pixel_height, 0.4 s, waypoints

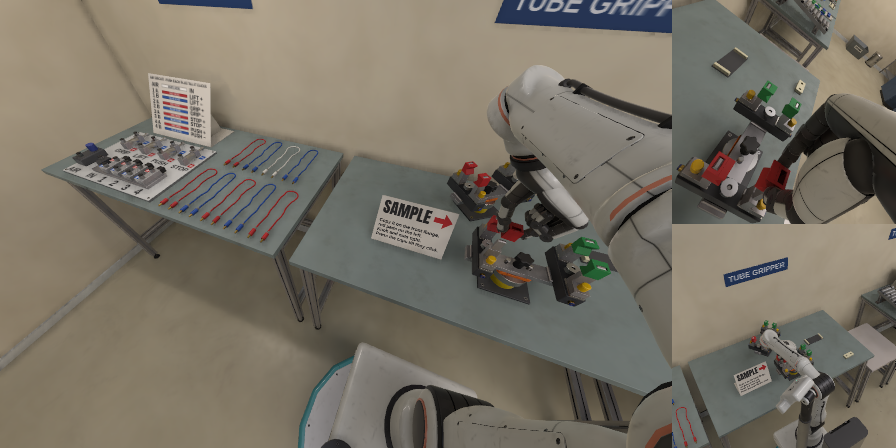R 415 398 328, -2 100 2, 92 2 -39, 12, tips 23 43 176, 22 89 178, 10 64 89, -14 61 79, -31 59 72. Base. Camera 643, 0 76 65, 100 0 0

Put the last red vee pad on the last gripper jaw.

R512230240499497497488t502514496i502486496m500500500r500500500l501500500 B500500500
